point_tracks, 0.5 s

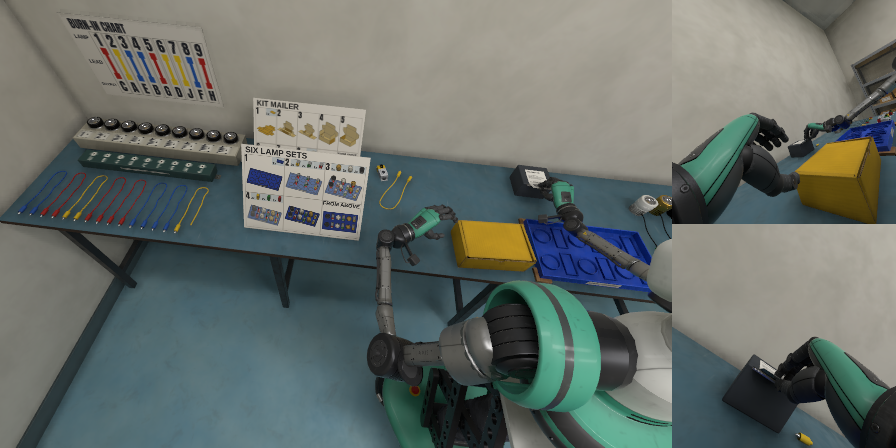R 799 -142 1197, 0 -28 96, 6 -96 -28, 0, tips 15 42 124, 22 53 126, 4 53 124, -12 51 121, -28 50 110. L 355 10 986, 79 16 59, -45 80 40, 49, tips 15 -14 124, 21 -78 125, 4 -79 125, -12 -79 122, -28 -81 109. Base. Camera 1746, 5 -57 -82
0: (563.0, 192.0, 1.082)
1: (540.5, 188.9, 1.200)
2: (541.8, 183.8, 1.194)
3: (0.015, 0.042, 0.124)
4: (0.022, 0.053, 0.126)
5: (0.004, 0.053, 0.124)
6: (-0.012, 0.051, 0.121)
7: (-0.028, 0.050, 0.110)
10: (422.5, 220.0, 0.915)
11: (439.8, 234.8, 0.999)
12: (452.7, 217.5, 0.972)
13: (0.015, -0.014, 0.124)
14: (0.021, -0.078, 0.125)
15: (0.004, -0.079, 0.125)
16: (-0.012, -0.079, 0.122)
17: (-0.028, -0.081, 0.109)
base: (0.000, 0.000, 0.000)

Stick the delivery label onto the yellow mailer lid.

0: (564.7, 189.4, 1.075)
1: (541.9, 186.7, 1.193)
2: (543.1, 181.5, 1.187)
3: (0.017, 0.056, 0.119)
4: (0.020, 0.041, 0.121)
5: (0.004, 0.050, 0.123)
6: (-0.012, 0.050, 0.120)
10: (422.5, 220.0, 0.915)
11: (439.7, 234.7, 0.999)
12: (452.7, 217.5, 0.972)
14: (0.021, -0.079, 0.125)
16: (-0.012, -0.079, 0.121)
